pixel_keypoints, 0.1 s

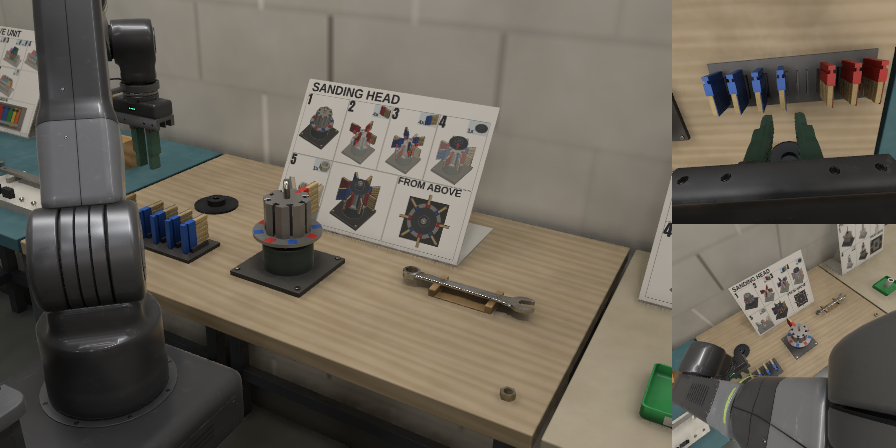R -357 -120 1313, -1 91 41, -85 -22 48, 23. Base. Camera 603, 1 -91 -42

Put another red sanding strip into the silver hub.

R287324514302417514287411513 B500500500
